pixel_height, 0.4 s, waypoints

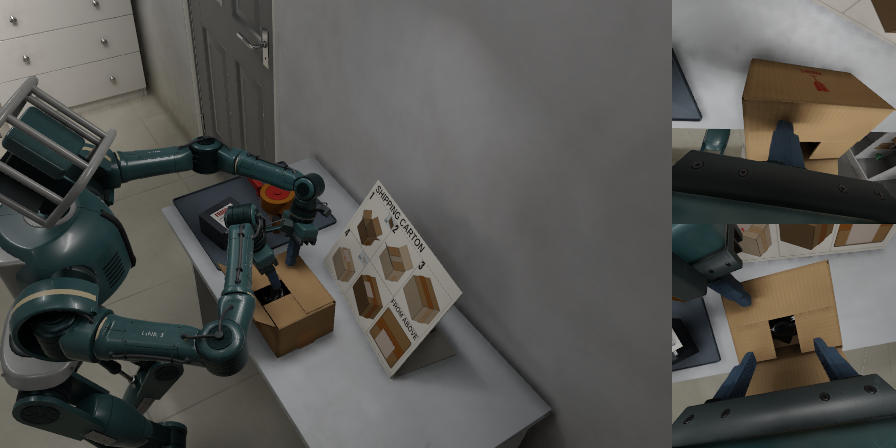R -107 1120 982, 21 97 14, 55 0 -84, 80. L -55 1188 1084, -20 92 -35, 51 -21 -84, 0. Base. Camera 1327, 4 70 72, 100 -5 0

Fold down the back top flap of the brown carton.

R231277226497484505500 L291260134501499499500
